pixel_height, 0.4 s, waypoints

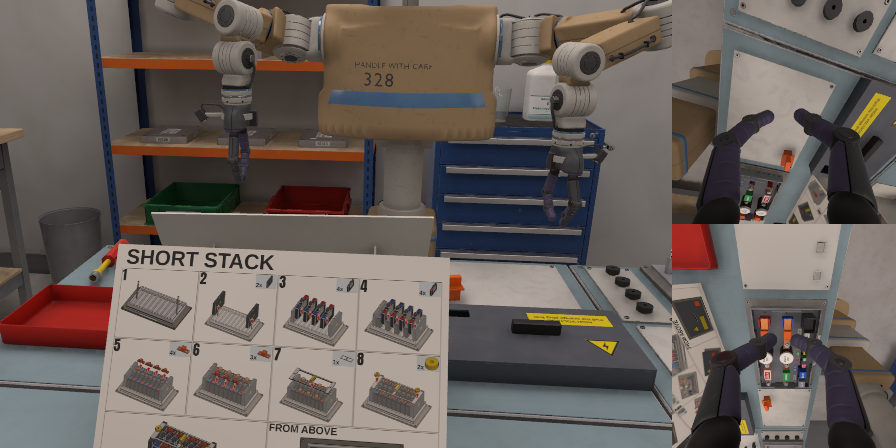R -196 312 1243, 0 100 0, 13 0 99, 15, tips 0 -16 146, 0 15 146. L 454 381 1186, 0 100 0, 25 0 -97, 23, tips 0 20 146, 0 -19 146. Base. Camera 537, 0 32 95, 100 -1 0

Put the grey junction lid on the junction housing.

R241173226500500500501t500500500i500500500 L558216155500500501501t500500500i500500500 B507475448
